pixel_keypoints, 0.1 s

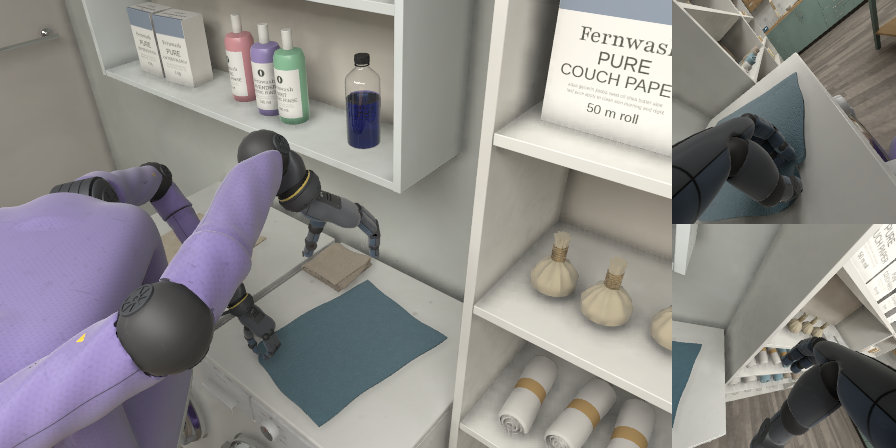R 8 37 879, 5 82 57, 100 -6 1, 83, tips 17 -11 104, 26 92 107, 7 92 107. L -182 313 1399, 5 83 55, -90 -21 39, 20, tips 17 -20 106, 26 -56 107, 7 -56 107. Camera 1062, -5 -82 -57

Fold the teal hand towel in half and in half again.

R500435500 L421634500421685499432690501t500495500i500505500m500505500
